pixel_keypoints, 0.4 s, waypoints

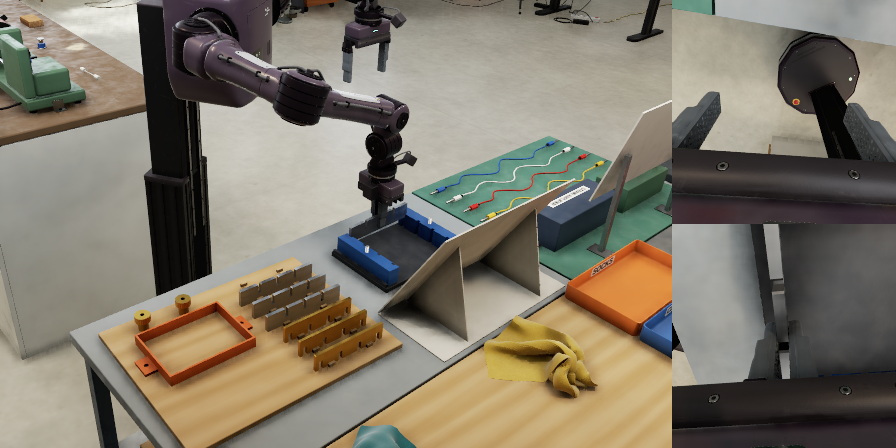R 104 -9 1743, -3 84 53, 65 42 -63, 8. L 70 -369 1732, -4 85 53, -71 34 -61, 110. Base. Camera 962, 5 -85 -52

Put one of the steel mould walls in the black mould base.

R544441509537502506543507509 L531198500 B500500500
